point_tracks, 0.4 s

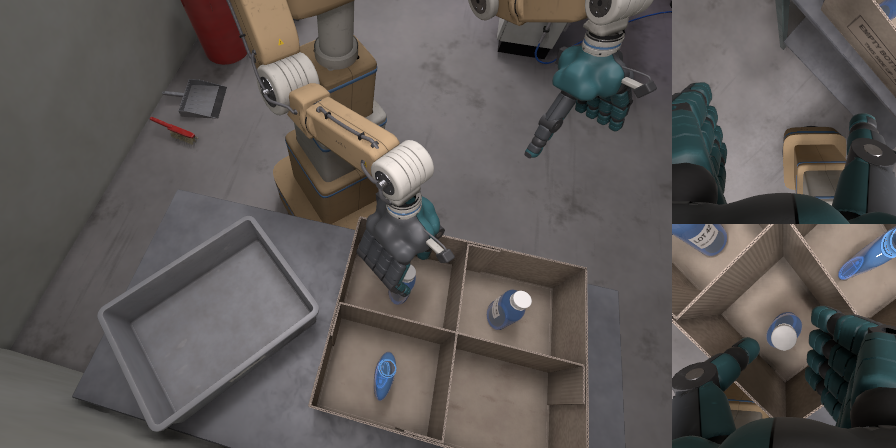R 147 79 804, 17 61 78, -83 52 -22, 60, tips 0 -44 180, 43 41 184, 14 41 184, -14 41 184, -43 41 184. L 501 -205 835, 15 62 77, -87 46 -20, 156, tips 0 97 180, 43 -93 183, 14 -93 183, -14 -93 183, -43 -93 183. Camera 953, -2 -43 -90
0: (403.9, 226.2, 0.711)
1: (420.7, 250.8, 0.813)
2: (390.4, 271.4, 0.795)
3: (0.000, -0.044, 0.180)
4: (0.043, 0.041, 0.184)
5: (0.014, 0.041, 0.184)
6: (-0.014, 0.041, 0.184)
7: (-0.043, 0.041, 0.184)
10: (587.4, 76.9, 0.743)
11: (536.6, 144.8, 0.817)
12: (597.7, 111.4, 0.853)
13: (0.000, 0.097, 0.180)
14: (0.043, -0.093, 0.183)
15: (0.014, -0.093, 0.183)
16: (-0.014, -0.093, 0.183)
17: (-0.043, -0.093, 0.183)

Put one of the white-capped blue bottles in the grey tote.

0: (404.7, 236.1, 0.735)
1: (419.6, 259.9, 0.836)
2: (393.1, 278.1, 0.819)
3: (0.000, -0.041, 0.180)
4: (0.043, 0.039, 0.184)
5: (0.014, 0.039, 0.184)
6: (-0.014, 0.039, 0.184)
7: (-0.043, 0.039, 0.184)
